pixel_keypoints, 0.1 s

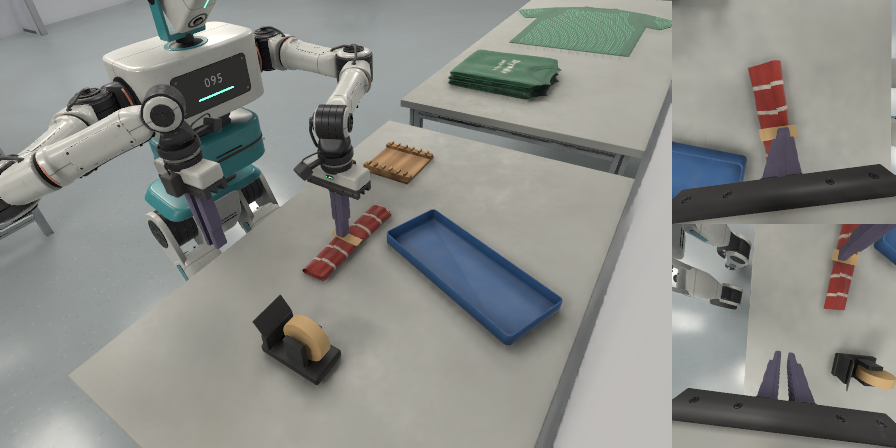R -228 28 836, 15 80 58, 79 26 -56, 12. L 14 12 977, 8 77 63, -79 -33 51, 0. Base. Camera 659, -8 -77 -63

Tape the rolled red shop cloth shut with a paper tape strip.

R358440500 L501441501502506501509510502 B500500500
